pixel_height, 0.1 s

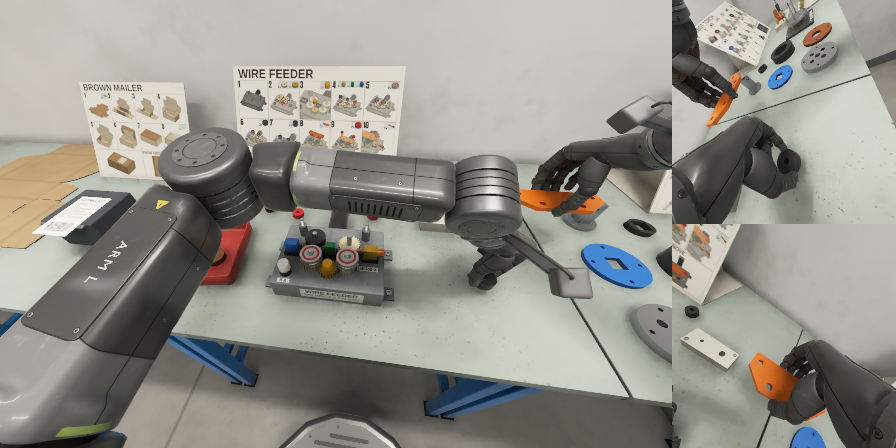R 380 276 326, -9 100 1, 9 0 100, 47, tips 15 16 124, 21 78 125, 4 78 125, -13 77 122, -27 74 109. L 254 358 217, 0 100 0, -94 0 -35, 21, tips 15 -22 124, 15 -70 125, 6 -45 62, -10 -41 57, -22 -41 51. Base. Head 8 35. Camera 395, -2 71 70, 100 3 0

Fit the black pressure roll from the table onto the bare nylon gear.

R549197119500500500485t501521496i500489498m500493498r500496499l500500500 L477260073500509500485t501485497i502514496m500500500r500499499l500499499 B500500500
